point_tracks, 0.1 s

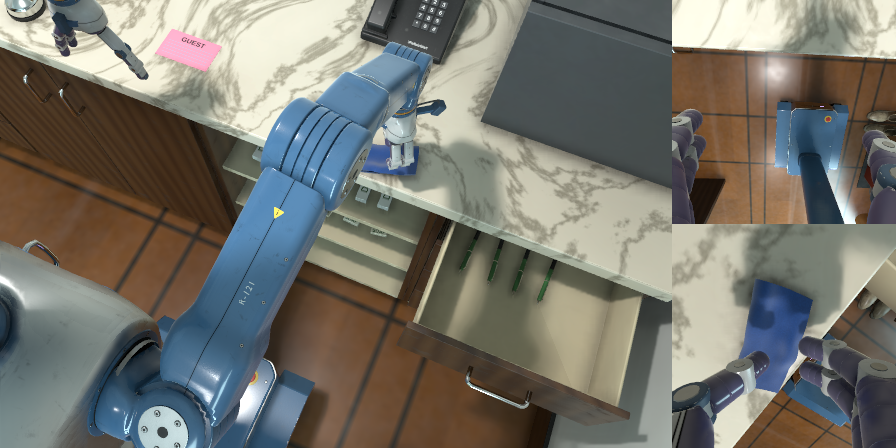R 108 -141 1068, 2 39 92, 25 89 -38, 24, tips 0 -21 145, 12 20 147, -12 20 147. L -404 -289 977, 0 40 92, 92 37 -15, 126, tips 0 75 145, 12 -74 147, -12 -74 147. Camera 1208, 0 -39 -92
0: (396.8, 112.7, 0.958)
1: (388.7, 139.0, 1.076)
2: (395.3, 158.3, 1.060)
3: (0.000, -0.021, 0.145)
4: (0.012, 0.020, 0.147)
5: (-0.012, 0.020, 0.147)
10: (73.3, 5.1, 0.867)
11: (138.8, 70.6, 0.966)
12: (66.9, 43.7, 0.989)
13: (0.000, 0.075, 0.145)
14: (0.012, -0.074, 0.147)
15: (-0.012, -0.074, 0.147)

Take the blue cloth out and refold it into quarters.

0: (392.1, 117.7, 0.967)
1: (385.6, 144.7, 1.085)
2: (388.7, 164.4, 1.067)
4: (0.012, 0.021, 0.147)
10: (73.2, 5.2, 0.867)
11: (138.8, 70.6, 0.966)
12: (66.9, 43.8, 0.988)
